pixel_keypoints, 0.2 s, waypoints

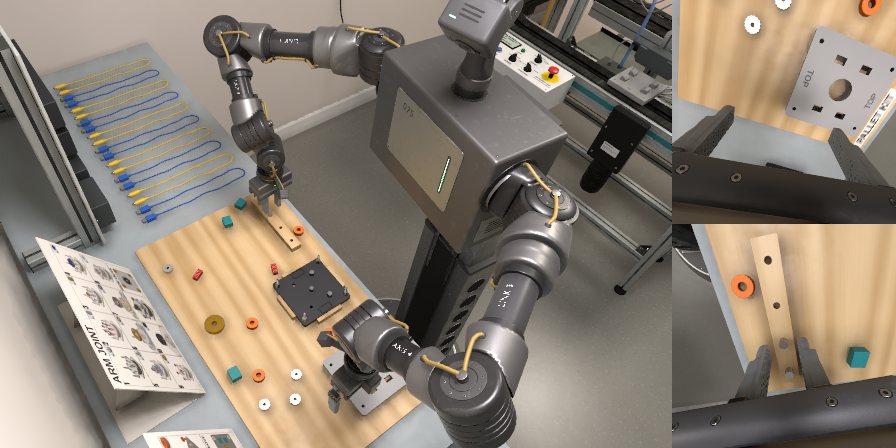R -181 -53 1504, -7 62 78, -76 48 -45, 31. L 39 345 1126, -7 61 79, 73 -51 46, 110. Base. Camera 1250, 7 -62 -79

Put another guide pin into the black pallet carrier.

R431427512441463513424477511 L524709500 B500500500
